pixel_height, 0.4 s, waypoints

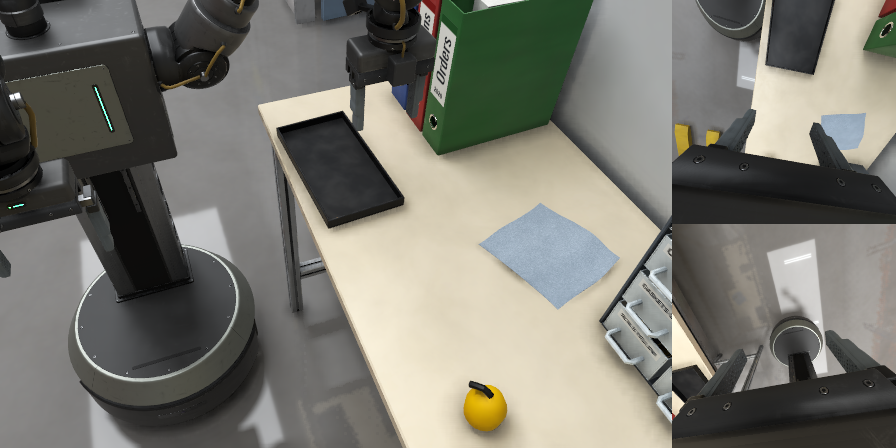R -343 519 414, 0 100 0, -94 0 -34, 110. L 73 487 648, 0 100 0, 94 0 35, 76. Camera 769, 0 75 66, 100 0 0

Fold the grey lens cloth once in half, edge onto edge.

R055251250 L468145203500482500494
